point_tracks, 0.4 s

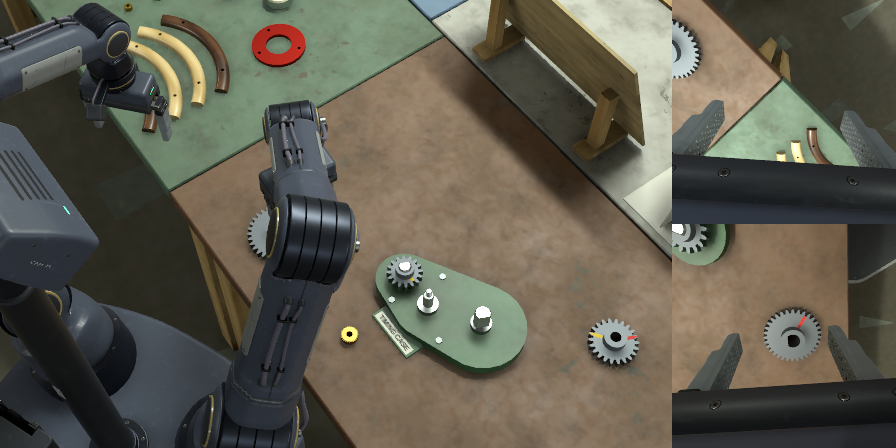R -54 -22 1619, 4 52 85, -87 44 -23, 79. L -334 -161 1656, 4 52 85, -97 -20 17, 108. Camera 1569, -4 -52 -85
0: (295.9, 166.8, 1.517)
1: (327.9, 196.1, 1.631)
2: (273.9, 223.2, 1.608)
10: (115.0, 77.4, 1.554)
11: (95.6, 117.7, 1.667)
12: (168.2, 131.8, 1.645)

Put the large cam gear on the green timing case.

0: (277.9, 156.8, 1.572)
1: (304.5, 181.8, 1.691)
2: (262.7, 215.6, 1.659)
10: (96.4, 72.3, 1.563)
11: (78.2, 111.9, 1.676)
12: (149.6, 127.5, 1.654)
